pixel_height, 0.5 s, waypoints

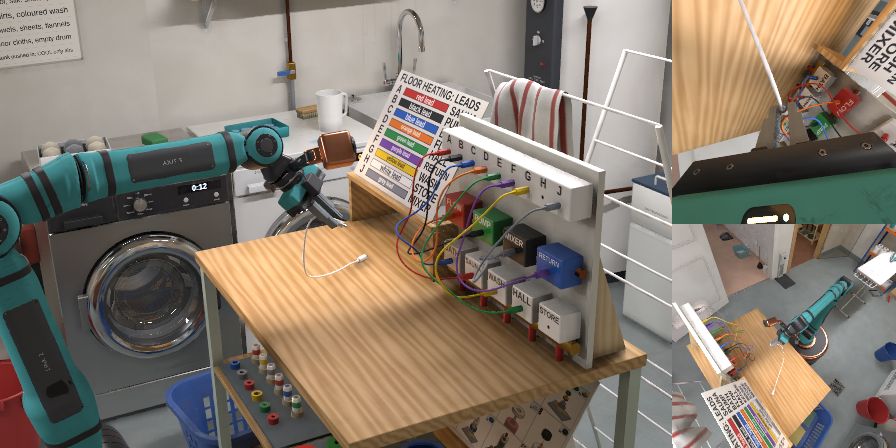R -34 709 1820, 66 75 7, 38 -41 83, 13. Camera 932, -2 37 93, 100 4 0

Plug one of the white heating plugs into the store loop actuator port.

R342241256508458492487
